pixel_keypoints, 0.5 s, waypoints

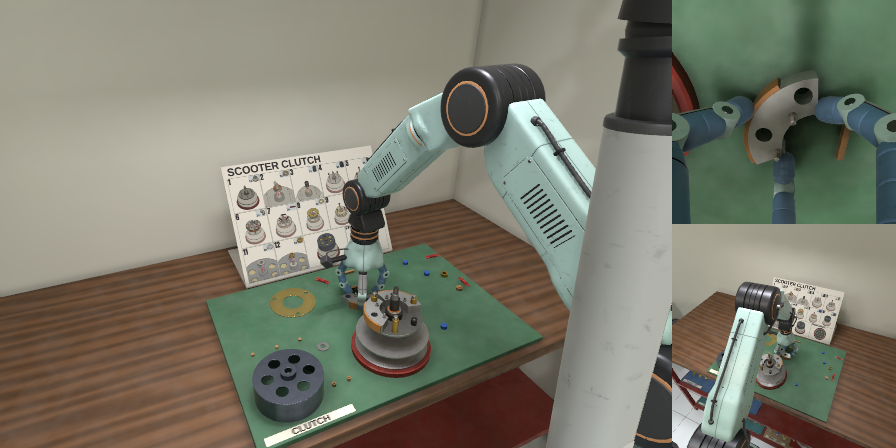R 58 162 999, -1 88 47, 6 -47 88, 50, tips 0 -33 146, 29 17 146, -28 16 146. Base. Camera 654, 1 -88 -48

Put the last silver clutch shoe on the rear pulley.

R531483441528567450528546440t500512496i485490494m514491495 B500500500
